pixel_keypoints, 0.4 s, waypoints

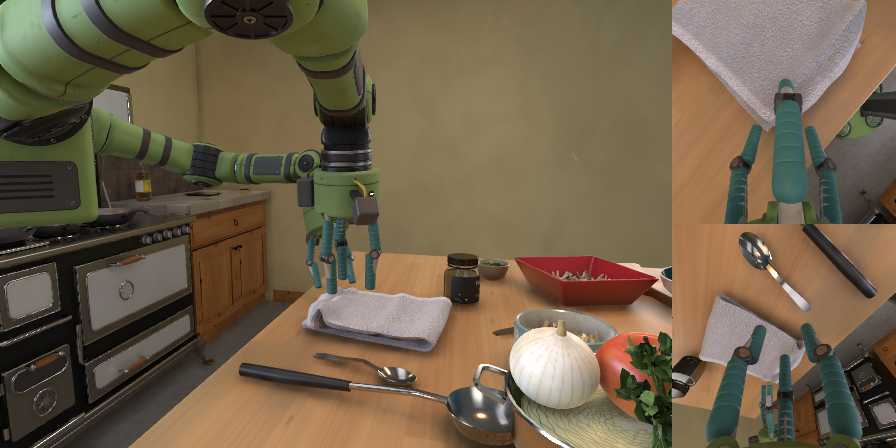R 16 72 583, 2 97 24, -72 18 -67, 45. L 4 99 810, 21 92 -32, -66 -11 -74, 65. Camera 271, 0 -99 -15

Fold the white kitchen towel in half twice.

R510447500528570500493589500 L490510498
